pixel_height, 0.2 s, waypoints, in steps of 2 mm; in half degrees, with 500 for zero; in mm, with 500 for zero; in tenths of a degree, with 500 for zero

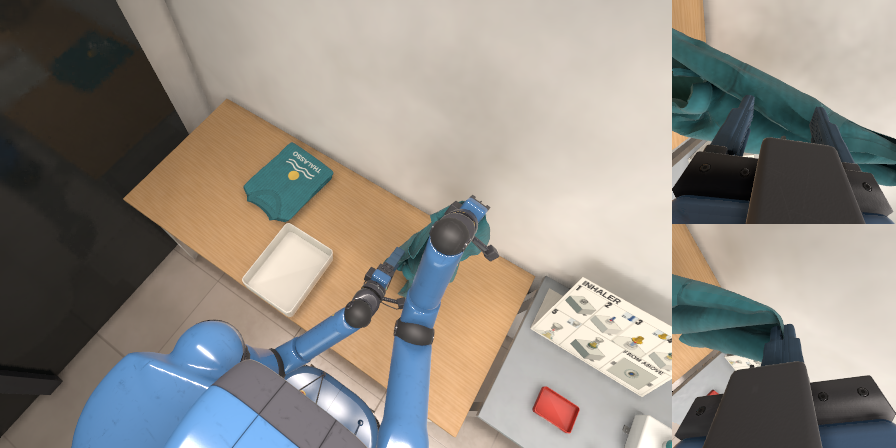R 341 863 438, 53 62 59, 42 -79 45, 3. L 178 1138 406, 55 25 80, 11 -97 22, 66. Base. Camera 2388, 0 91 42, 100 0 0

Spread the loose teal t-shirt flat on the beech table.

R476208762500500499497 L393260625510501514500 B500499500
